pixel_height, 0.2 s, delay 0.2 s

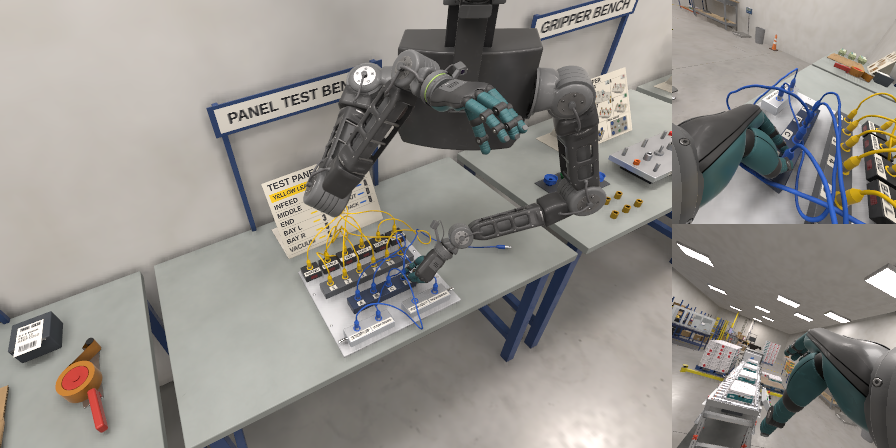R 243 371 586, 46 65 -61, 12 -72 -68, 96, tips 15 -12 123, 21 106 124, 4 106 125, -13 107 122. L 141 1042 864, -64 68 35, 36 -14 92, 1, tips 13 -35 125, 17 -57 126, 7 -45 63, -10 -44 56. Base. Camera 1109, -6 68 73, 100 9 0

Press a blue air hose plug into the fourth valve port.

R499138738 L404272067500500500499t507462481i507536479m500500500 B500500500
